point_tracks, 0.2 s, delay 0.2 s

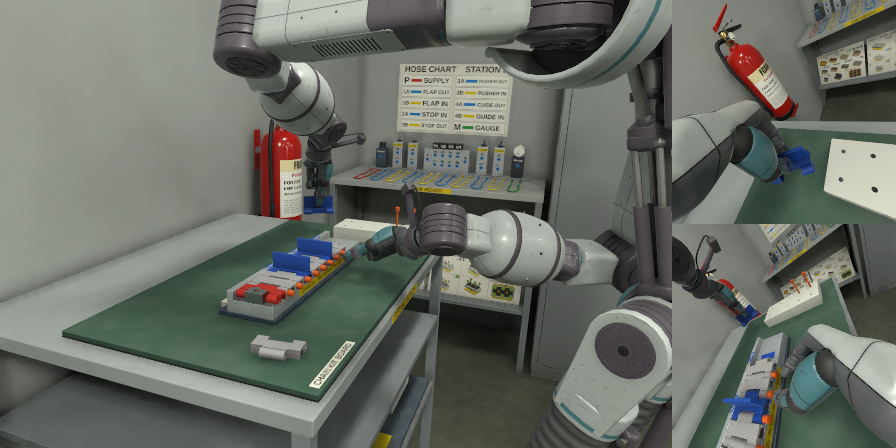R 42 67 1168, -88 34 34, 36 1 93, 11, tips 21 36 153, 23 80 155, 9 55 93. L -50 -70 1480, -3 95 30, 32 29 -90, 0, tips 21 -47 153, 25 -68 155, 8 -55 79. Base. Camera 424, 2 -97 -25
0: (403.8, 235.3, 1.128)
1: (351.7, 253.5, 1.154)
2: (356.3, 252.8, 1.183)
3: (0.021, 0.036, 0.153)
4: (0.023, 0.080, 0.155)
5: (0.009, 0.055, 0.093)
10: (318.3, 155.8, 1.444)
11: (318.3, 198.9, 1.471)
12: (316.3, 197.2, 1.489)
13: (0.021, -0.047, 0.153)
14: (0.025, -0.068, 0.155)
15: (0.008, -0.055, 0.079)
base: (0.000, 0.000, 0.000)

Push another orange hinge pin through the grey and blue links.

0: (414.0, 210.0, 1.150)
1: (368.2, 239.8, 1.172)
2: (370.8, 237.8, 1.199)
3: (0.021, 0.038, 0.153)
4: (0.024, 0.075, 0.154)
5: (0.008, 0.055, 0.092)
10: (326.8, 154.8, 1.356)
11: (326.4, 200.8, 1.382)
12: (326.3, 198.9, 1.401)
13: (0.022, -0.056, 0.150)
14: (0.025, -0.059, 0.152)
